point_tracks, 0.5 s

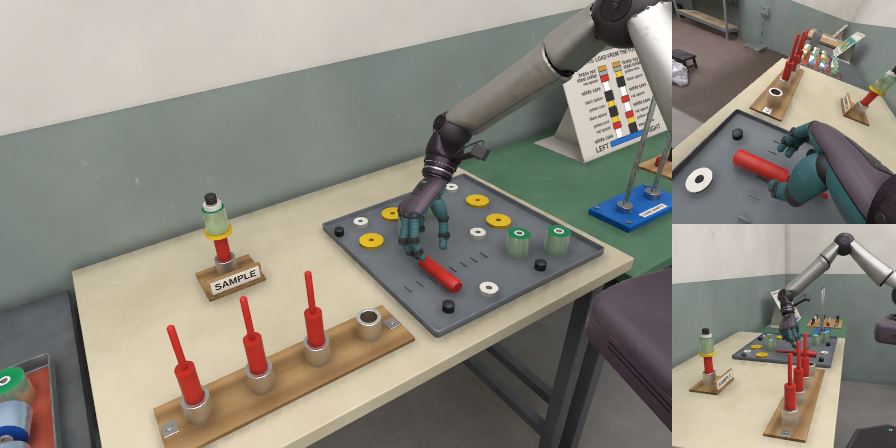R 185 47 962, 23 94 24, -87 31 -38, 41, tips 15 19 124, 24 75 126, 6 74 125, -10 40 66, -22 39 60. Base. Camera 628, -7 -84 -53
0: (417.9, 188.2, 0.933)
1: (442.0, 242.1, 0.974)
2: (417.1, 252.5, 0.951)
3: (0.015, 0.019, 0.124)
4: (0.024, 0.075, 0.126)
5: (0.006, 0.074, 0.125)
6: (-0.010, 0.040, 0.066)
7: (-0.022, 0.039, 0.060)
base: (0.000, 0.000, 0.000)

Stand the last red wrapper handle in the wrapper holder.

0: (418.1, 199.9, 0.946)
1: (441.9, 252.7, 0.986)
2: (417.3, 263.2, 0.963)
7: (-0.021, 0.039, 0.060)
